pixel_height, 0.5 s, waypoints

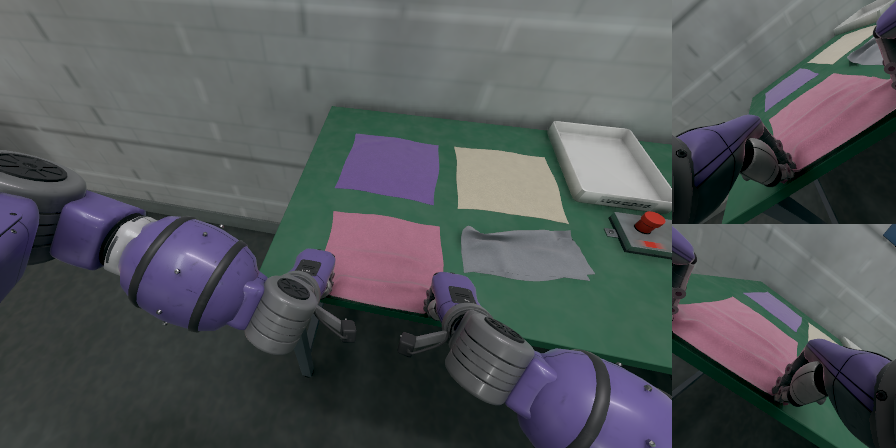R 175 520 236, 3 99 16, 20 -16 97, 0, tips 16 43 125, 24 48 125, 7 49 126, -10 43 56. L -24 520 278, 3 99 15, -20 16 -97, 0, tips 16 -41 124, 24 -48 125, 6 -47 125, -10 -43 56. Base. Head 12 50. Camera 540, 0 77 64, 100 0 0

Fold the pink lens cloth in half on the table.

R433303032498500500501t506545472i492478488m496476483r500499500 L322282032499500500500t506457472i492522488m496521485r500501500
